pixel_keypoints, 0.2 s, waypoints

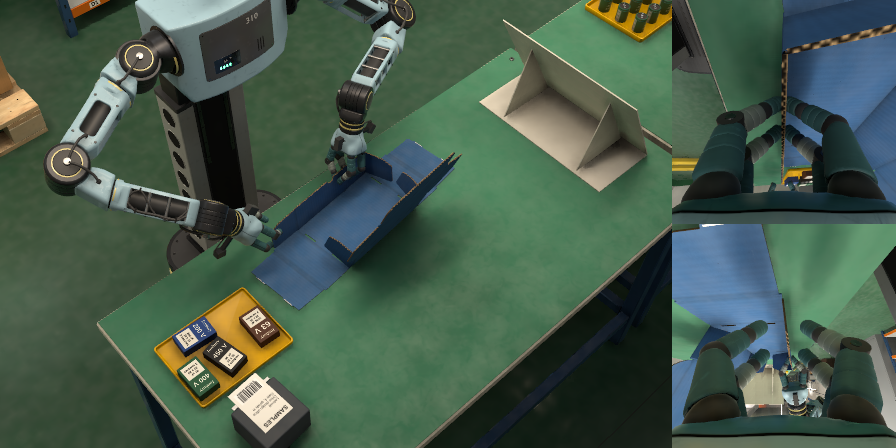R -162 18 2021, 46 14 87, -68 -58 45, 33, tips 19 -24 131, 19 25 131, -19 25 131, -19 -25 131. L 19 -119 2161, -13 81 57, 74 46 -49, 0, tips 19 5 130, 19 -7 130, -19 -7 130, -19 5 131. Base. Camera 2500, -1 -61 -80

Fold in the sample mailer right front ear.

R408502513444524511428502513t500500500i500500500m500500500r500500500 L513366501510431501504426501t500482490i500535473m500536473r500462468 B500500500
